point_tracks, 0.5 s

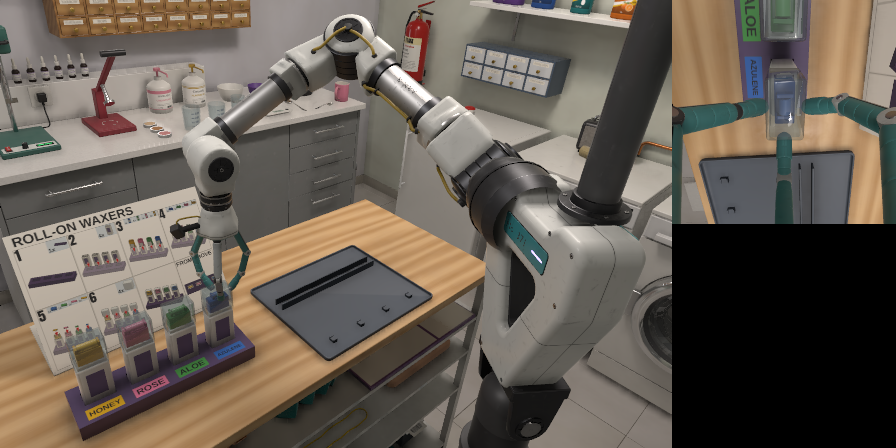R -242 138 1030, -7 86 50, -15 -51 85, 33, tips 0 -23 198, 21 13 198, -18 11 198. Base. Camera 811, 6 -87 -49
0: (217.7, 240.5, 0.970)
1: (219.9, 296.5, 1.007)
2: (221.1, 280.7, 1.053)
3: (0.000, -0.023, 0.198)
4: (0.021, 0.013, 0.198)
5: (-0.018, 0.011, 0.198)
base: (0.000, 0.000, 0.000)

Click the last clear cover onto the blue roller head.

0: (217.5, 239.9, 0.968)
1: (219.9, 293.7, 1.012)
2: (220.8, 282.3, 1.045)
3: (0.000, -0.007, 0.193)
4: (-0.001, -0.002, 0.190)
5: (0.003, 0.000, 0.191)
